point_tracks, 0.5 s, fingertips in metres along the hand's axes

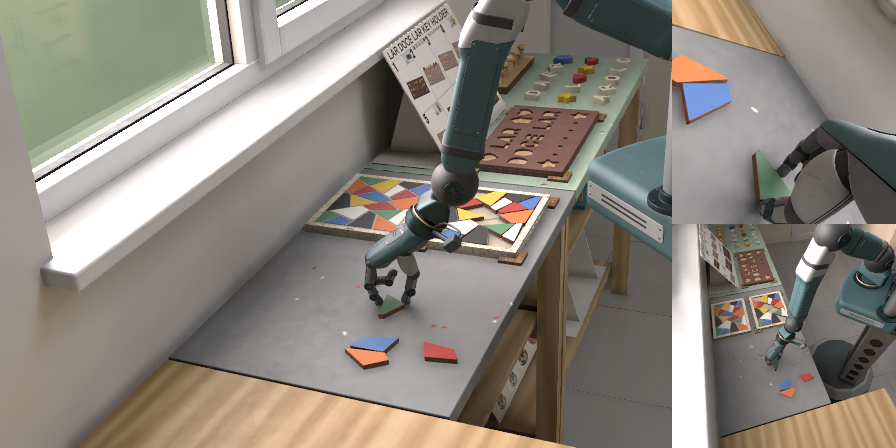R 95 125 1657, 9 86 50, -99 5 11, 17, tips 15 25 124, 15 69 125, 6 43 74. Base. Camera 866, -8 -89 -44
0: (386.3, 236.2, 1.597)
1: (401.9, 296.3, 1.655)
2: (380.3, 297.1, 1.659)
3 thumb: (0.015, 0.025, 0.124)
4 index: (0.015, 0.069, 0.125)
5 middle: (0.006, 0.043, 0.074)
base: (0.000, 0.000, 0.000)

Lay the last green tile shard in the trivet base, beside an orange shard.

0: (391.9, 233.8, 1.606)
1: (404.9, 301.8, 1.638)
2: (384.0, 299.9, 1.651)
3 thumb: (0.015, 0.024, 0.124)
4 index: (0.015, 0.070, 0.125)
5 middle: (0.006, 0.043, 0.075)
